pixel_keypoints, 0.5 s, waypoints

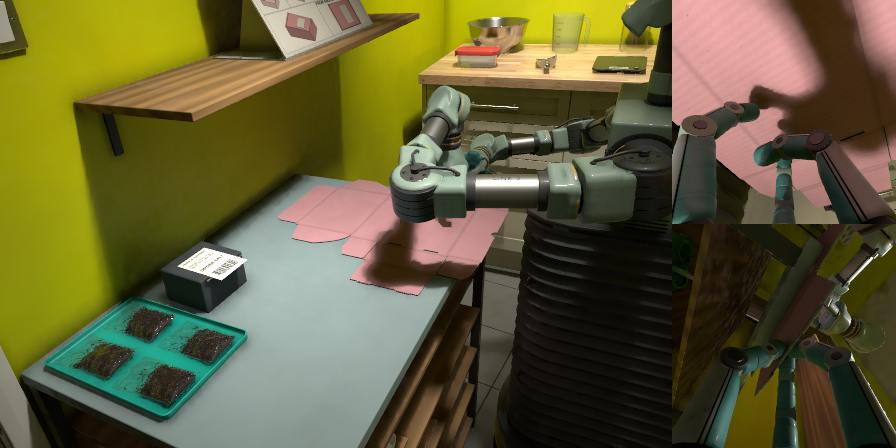R 348 -123 1450, -48 46 -75, -9 -88 -48, 0, tips 0 -7 146, 7 6 144, -4 6 146. L 261 -43 1253, 8 88 47, -88 -16 45, 48, tips 0 -22 116, 31 -19 146, -33 -19 148. Base. Camera 1413, -8 -88 -48

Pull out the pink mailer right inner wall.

R648400519637432522637414518t500521486i483485486m519481482 L609401500596468499620474501t500501503i500500500m499500500 B500500500
